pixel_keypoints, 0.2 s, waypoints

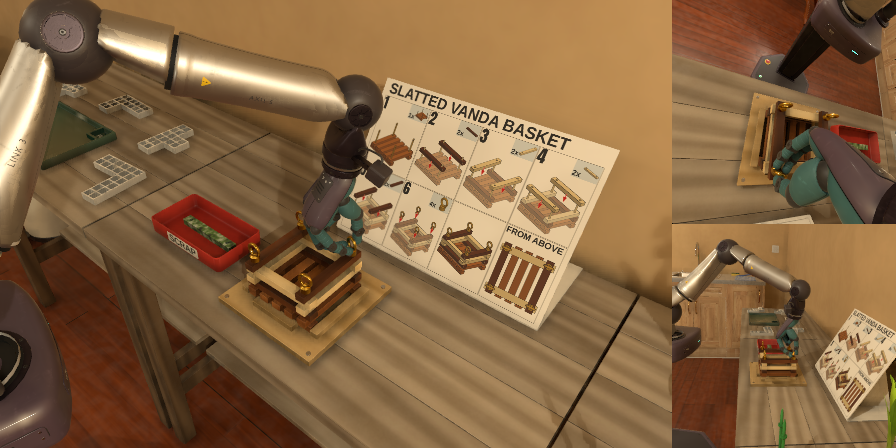R 22 30 874, 41 58 70, -83 55 4, 7, tips 15 35 123, 24 55 125, 6 58 125, -10 43 57, -22 41 52. Base. Camera 672, -1 -79 -61

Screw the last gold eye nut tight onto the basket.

R504471469520500510507547485t500486501i499518500m500515500r500498508l501498507 B500500500
